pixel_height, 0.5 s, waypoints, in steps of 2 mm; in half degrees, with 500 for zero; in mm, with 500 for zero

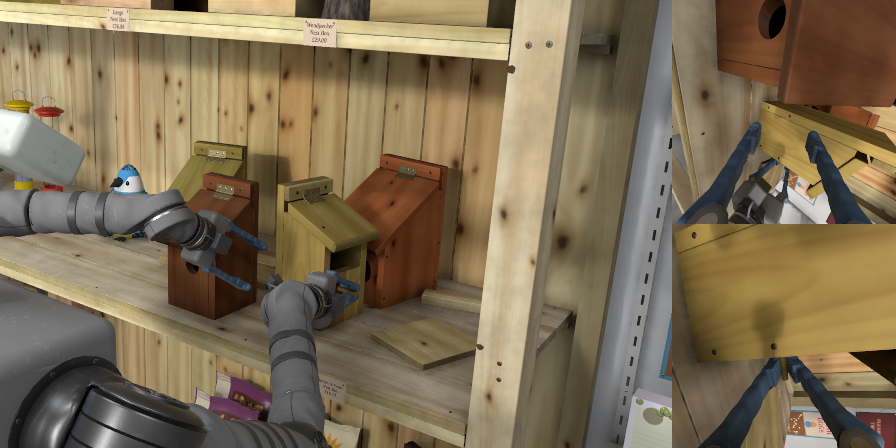R 58 534 1390, 46 19 87, 10 -98 16, 1. L -147 480 1371, 53 56 64, 31 -83 46, 70. Camera 1599, 1 27 96, 100 -5 0

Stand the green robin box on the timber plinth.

R366297533499495499499 L257279542500498499500
